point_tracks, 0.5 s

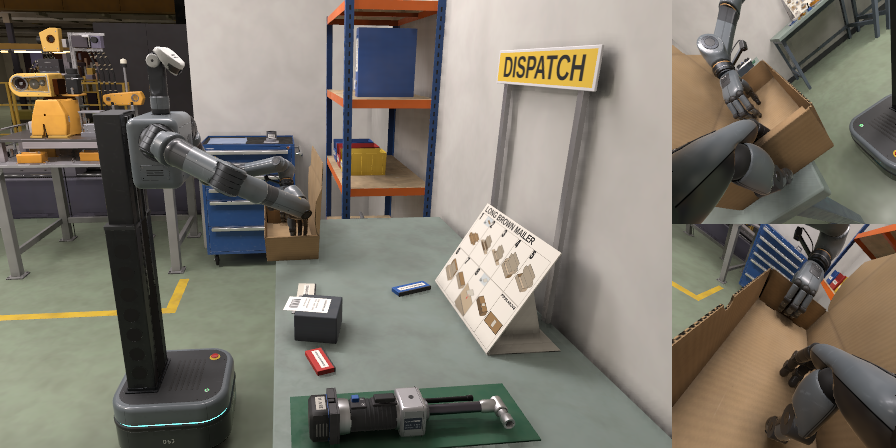R -162 54 1906, -1 95 31, 11 -31 95, 55, tips 16 12 123, 27 87 124, 6 81 124, -16 84 121. L -230 -33 2138, -1 95 32, -16 -32 93, 12, tips 17 -45 122, 26 -73 124, 6 -74 123, -15 -74 121. Base. Camera 1522, 1 -95 -31
0: (293.6, 207.7, 1.869)
1: (292.4, 239.9, 1.871)
2: (295.9, 233.6, 1.942)
3: (0.016, 0.012, 0.123)
4: (0.027, 0.087, 0.124)
5: (0.006, 0.081, 0.124)
6: (-0.016, 0.084, 0.121)
10: (282.7, 189.5, 2.100)
11: (283.1, 214.5, 2.153)
12: (283.5, 216.7, 2.123)
13: (0.017, -0.045, 0.122)
14: (0.026, -0.073, 0.124)
15: (0.006, -0.074, 0.123)
16: (-0.015, -0.074, 0.121)
base: (0.000, 0.000, 0.000)

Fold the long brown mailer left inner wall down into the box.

0: (293.4, 213.5, 1.870)
1: (292.0, 245.8, 1.869)
2: (295.6, 239.4, 1.942)
3: (0.017, 0.011, 0.124)
4: (0.027, 0.084, 0.125)
5: (0.006, 0.083, 0.124)
10: (283.4, 189.6, 2.097)
11: (283.9, 215.1, 2.144)
12: (284.2, 216.5, 2.125)
13: (0.022, -0.073, 0.108)
14: (0.025, -0.059, 0.121)
15: (0.006, -0.067, 0.122)
16: (-0.015, -0.068, 0.120)
